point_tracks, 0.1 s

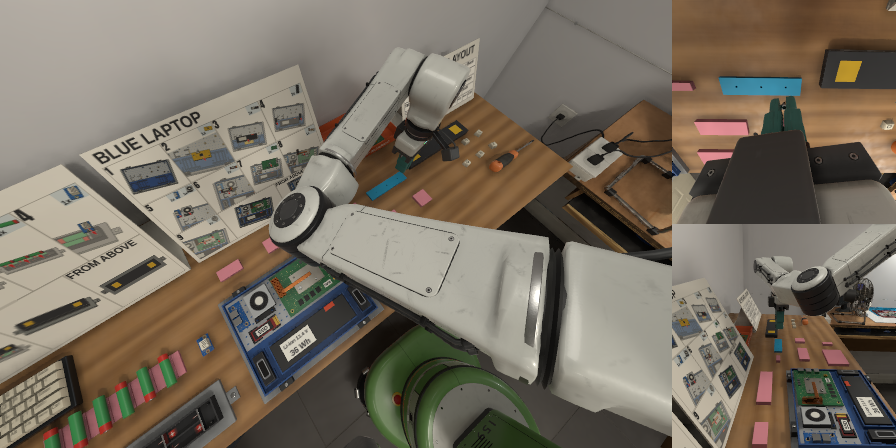R 179 -157 598, 0 37 93, 68 -68 27, 7. Base. Head -35 68. Camera 569, 0 -38 -93
0: (417.6, 130.2, 0.486)
1: (399.0, 167.3, 0.594)
2: (405.2, 161.1, 0.601)
base: (0.000, 0.000, 0.000)
head: (-0.610, 1.185)

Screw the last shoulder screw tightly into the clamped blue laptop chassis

0: (412.4, 134.8, 0.455)
1: (395.8, 173.2, 0.562)
2: (398.4, 167.1, 0.569)
